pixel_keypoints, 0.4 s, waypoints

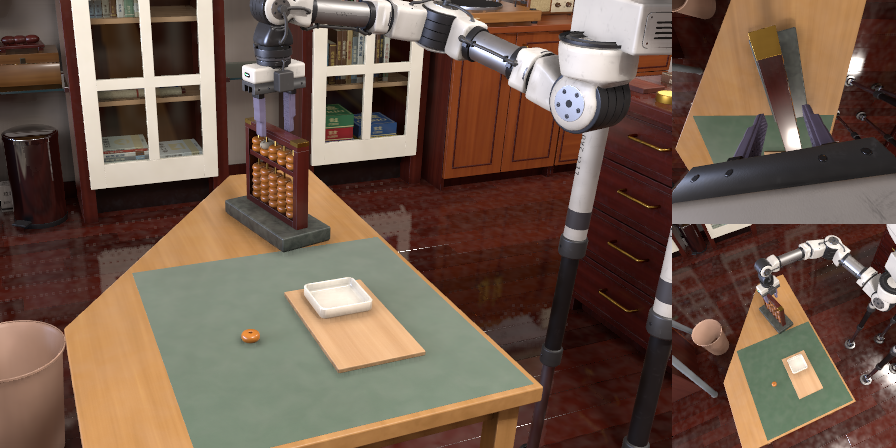R -116 -185 1466, -1 92 40, 81 -23 54, 50. Base. Camera 631, 3 -92 -40

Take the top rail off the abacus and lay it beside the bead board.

R437266502432361510445358495 B500500500
